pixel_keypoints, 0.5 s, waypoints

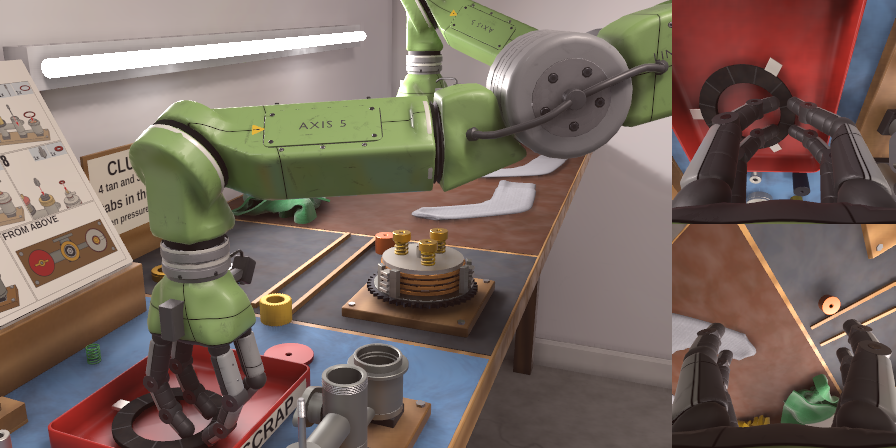R 148 -109 1193, 1 96 30, -81 18 -56, 126, tips 18 -74 147, 18 74 146, -18 74 146, -18 -74 147. L -121 184 659, 2 95 30, 91 11 -39, 7, tips 19 11 146, 18 -13 147, -18 -13 146, -18 14 146. Base. Camera 391, -1 -96 -29

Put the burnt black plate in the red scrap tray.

R586299500t500500500i500500500m500499501r500500500 L365616502382792504365786500t500504500i500500498m500500499r500500499
